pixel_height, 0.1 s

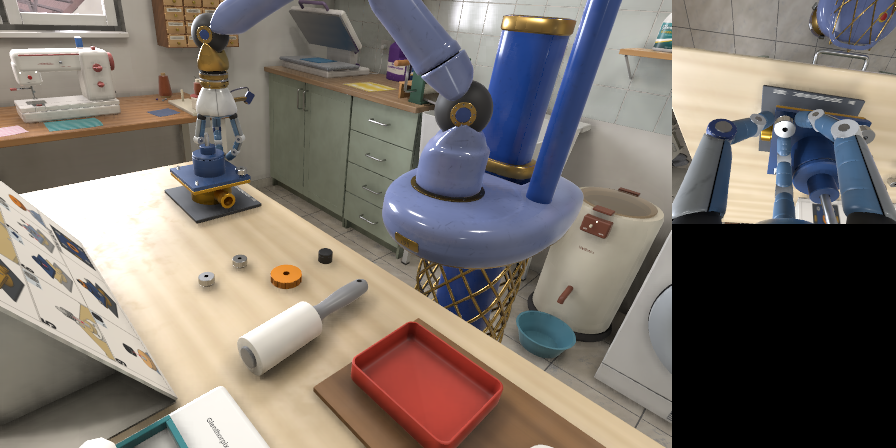R -249 322 903, 0 100 0, 32 0 -95, 28, tips 0 -21 147, 19 12 146, -18 11 147. Base. Camera 410, 3 48 88, 100 -6 0

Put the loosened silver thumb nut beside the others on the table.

R219152088500500500504t500499500i500500500m497501500 B500500500
